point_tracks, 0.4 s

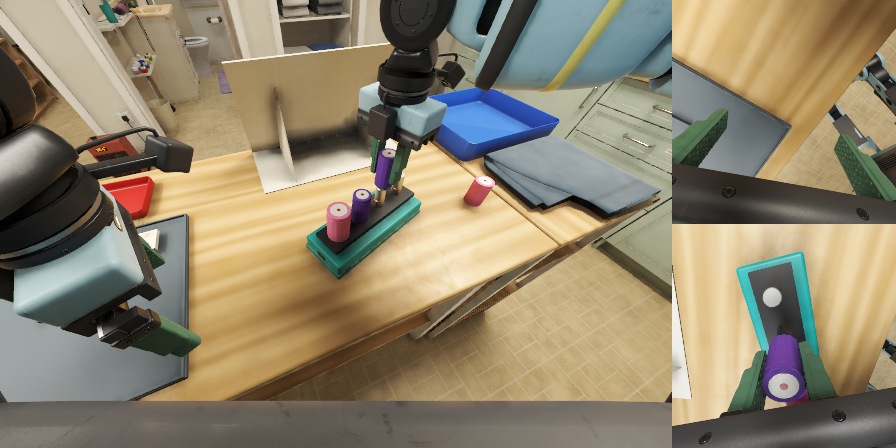R 86 -92 387, 0 63 78, 67 58 -47, 31. L -185 79 242, 0 64 77, 66 58 -47, 110. Base. Head 0 51. Camera 384, 0 -63 -77
0: (400.7, 95.0, 0.294)
1: (373.6, 162.8, 0.399)
2: (396.6, 176.8, 0.375)
10: (59.0, 227.0, 0.150)
11: (185.1, 346.6, 0.211)
12: (148.2, 257.0, 0.273)
base: (0.000, 0.000, 0.000)
head: (0.000, 0.885)

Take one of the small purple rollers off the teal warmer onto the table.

0: (424.6, 92.7, 0.297)
1: (392.8, 161.4, 0.401)
2: (414.0, 173.4, 0.380)
10: (58.7, 227.0, 0.149)
11: (185.0, 346.7, 0.211)
12: (148.1, 257.0, 0.273)
